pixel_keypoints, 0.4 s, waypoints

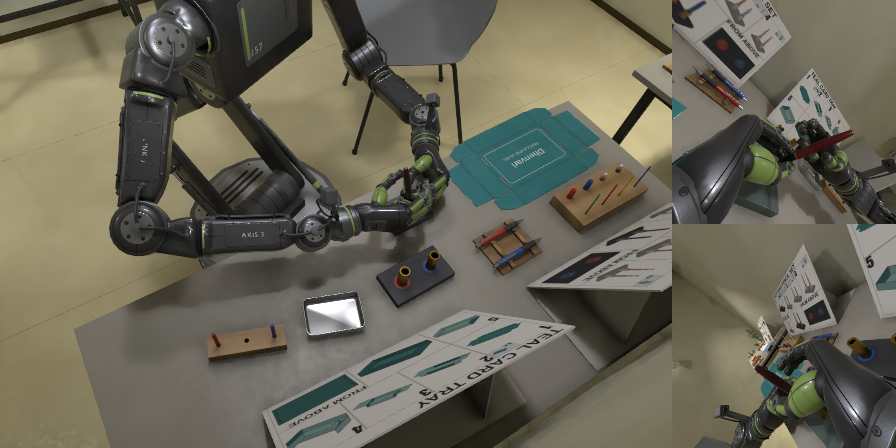R 146 -82 971, 52 -71 48, 86 45 -26, 36, tips 15 21 124, 24 72 125, 6 72 125, -10 40 66, -22 40 59. L 153 -61 1022, -67 61 -42, -74 -57 35, 5, tips 13 -35 125, 24 -55 125, 6 -56 126, -10 -43 56, -22 -42 51. Base. Camera 1640, 3 -54 -84

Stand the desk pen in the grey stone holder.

R547497505t500499500i500500500m500500500r500500500l500499501 L607406501569451500577458502t502487496i498507497m501502499r500500500l500500500 B500500500
